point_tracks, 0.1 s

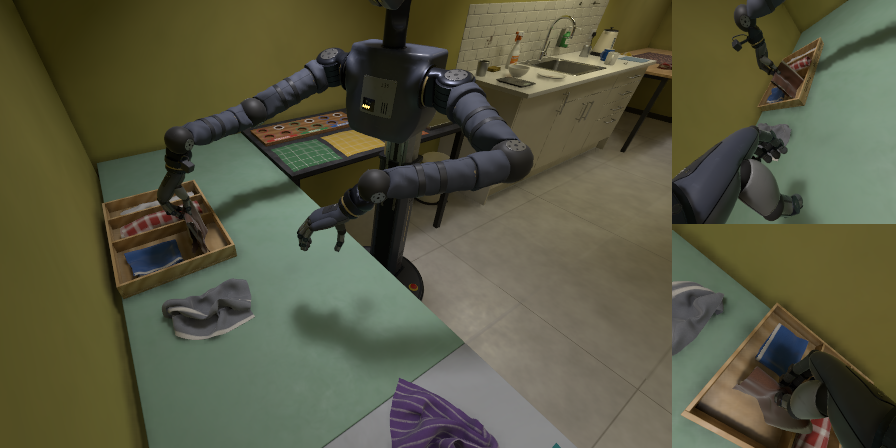R -451 -33 992, 24 65 72, -80 55 -23, 0, tips 16 44 124, 21 58 126, 4 56 125, -13 50 121, -28 83 109. L -34 51 838, -9 82 57, 98 19 -11, 60, tips 15 -9 124, 21 -84 125, 4 -85 125, -12 -85 122, -27 -87 109. Base. Camera 732, 2 -79 -61
0: (161.0, 182.5, 0.905)
1: (188.8, 210.2, 0.994)
2: (182.8, 213.7, 0.989)
3: (0.016, 0.044, 0.124)
4: (0.021, 0.058, 0.126)
5: (0.004, 0.056, 0.125)
6: (-0.013, 0.050, 0.121)
7: (-0.028, 0.083, 0.109)
10: (325.3, 202.9, 0.770)
11: (337.2, 246.0, 0.834)
12: (306.7, 239.9, 0.843)
13: (0.015, -0.009, 0.124)
14: (0.021, -0.084, 0.125)
15: (0.004, -0.085, 0.125)
16: (-0.012, -0.085, 0.122)
17: (-0.027, -0.087, 0.109)
base: (0.000, 0.000, 0.000)

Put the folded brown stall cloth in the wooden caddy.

0: (159.5, 185.0, 0.906)
1: (187.7, 212.2, 0.995)
2: (181.7, 215.9, 0.990)
3: (0.018, 0.066, 0.114)
4: (0.020, 0.044, 0.120)
5: (0.005, 0.051, 0.123)
6: (-0.013, 0.051, 0.122)
10: (325.3, 203.0, 0.770)
11: (337.1, 246.1, 0.834)
12: (306.7, 240.0, 0.843)
17: (-0.028, -0.087, 0.109)
